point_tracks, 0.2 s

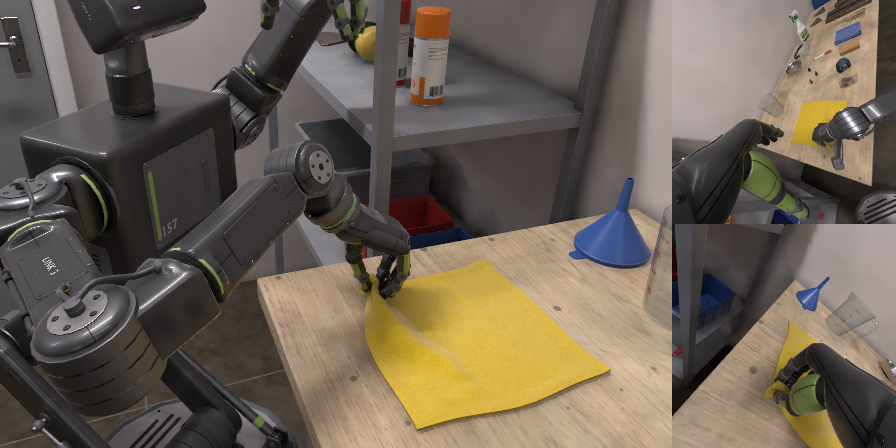R 54 80 840, 1 86 52, 95 -18 27, 5, tips 15 36 125, 21 55 126, 4 56 126, -13 50 122, -28 52 109. L -37 -252 763, -1 86 51, -90 -23 38, 96, tips 15 12 123, 21 -106 124, 4 -106 125, -13 -107 122, -28 -104 102. Camera 520, 1 -86 -50
0: (375.4, 205.4, 0.778)
1: (365.4, 281.8, 0.837)
2: (381.7, 278.3, 0.844)
3: (0.015, 0.036, 0.125)
4: (0.021, 0.055, 0.126)
5: (0.004, 0.056, 0.126)
6: (-0.013, 0.050, 0.122)
7: (-0.028, 0.052, 0.109)
10: (304.5, -81.2, 0.702)
11: (267.1, 19.8, 0.785)
12: (347.4, 29.4, 0.741)
13: (0.015, 0.012, 0.123)
14: (0.021, -0.106, 0.124)
15: (0.004, -0.106, 0.125)
16: (-0.013, -0.107, 0.122)
17: (-0.028, -0.104, 0.102)

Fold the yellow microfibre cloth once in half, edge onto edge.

0: (384.9, 188.8, 0.771)
1: (375.6, 266.8, 0.830)
2: (389.3, 263.9, 0.836)
3: (0.015, 0.038, 0.124)
4: (0.021, 0.053, 0.124)
5: (0.004, 0.055, 0.125)
6: (-0.013, 0.049, 0.122)
7: (-0.027, 0.051, 0.109)
10: (304.4, -81.2, 0.702)
11: (267.1, 19.8, 0.785)
12: (347.4, 29.3, 0.741)
